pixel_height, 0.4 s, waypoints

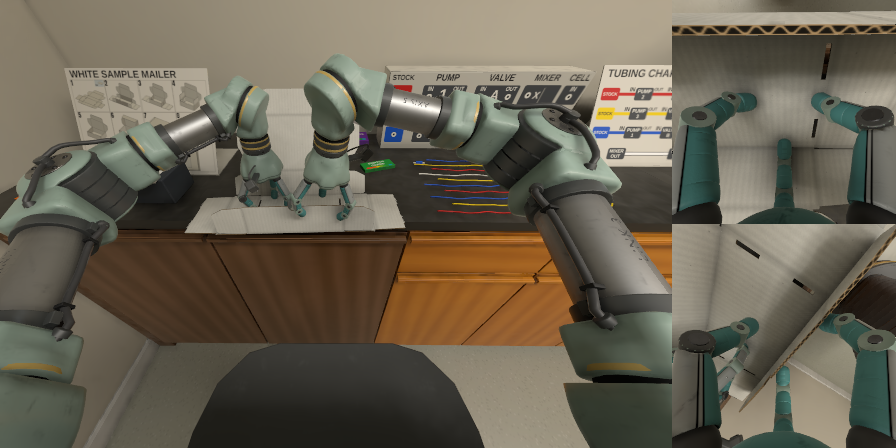R -31 314 399, -14 97 18, 1 18 -98, 73, tips 0 -38 147, 41 24 147, -42 22 147. L -169 362 463, 1 100 1, -85 1 -53, 65, tips 0 41 147, 35 -20 146, -36 -20 147. Base. Head 0 43. Camera 380, 0 68 73, 100 0 0

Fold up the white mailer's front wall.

R321225045534503489462t500520495i477486494m524488494 L271208000500501501511t500505501i507496502m499495501 B500500500
